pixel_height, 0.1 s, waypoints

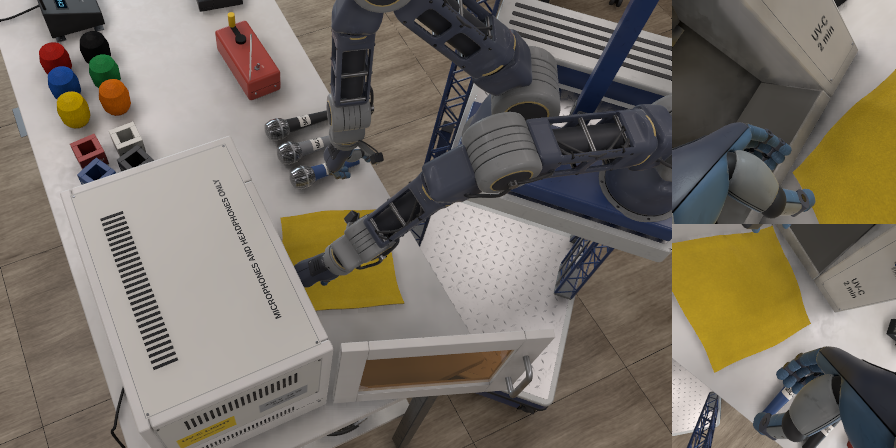R 105 1243 854, 56 77 31, -75 63 -22, 43, tips 12 11 104, 18 67 105, 3 67 105, -10 68 102. L 12 1323 615, 0 100 0, 98 0 19, 44, tips 12 -11 104, 18 -67 105, 3 -68 105, -10 -68 102. Camera 1395, 4 87 50, 100 -5 0

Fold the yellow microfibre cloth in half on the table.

R347167119508496508500t500500500i500500500m500499499r500500500 L309282072500500500501t500500500i500500500m500500500r500500500
